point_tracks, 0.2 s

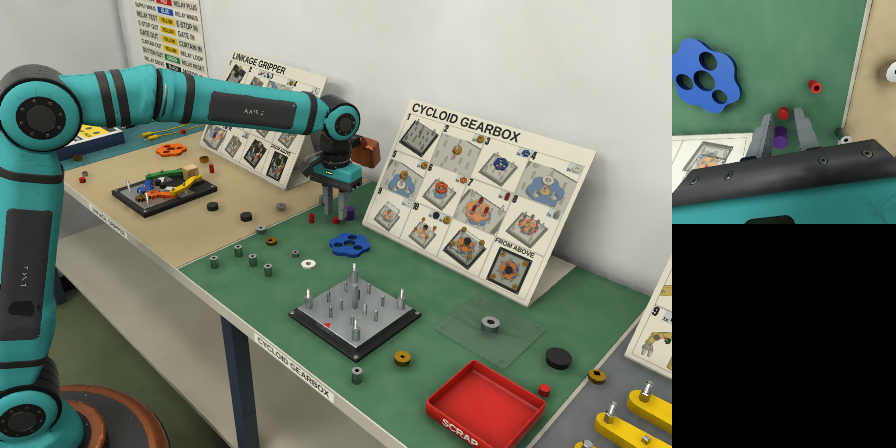R -1 -29 1285, 0 86 50, -81 -29 51, 29. Base. Camera 1498, 0 -87 -50
0: (334.5, 162.3, 1.225)
1: (343.4, 213.4, 1.273)
2: (326.1, 207.4, 1.298)
base: (0.000, 0.000, 0.000)

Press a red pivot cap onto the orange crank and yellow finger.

0: (334.3, 168.0, 1.232)
1: (343.3, 218.5, 1.280)
2: (326.1, 212.5, 1.304)
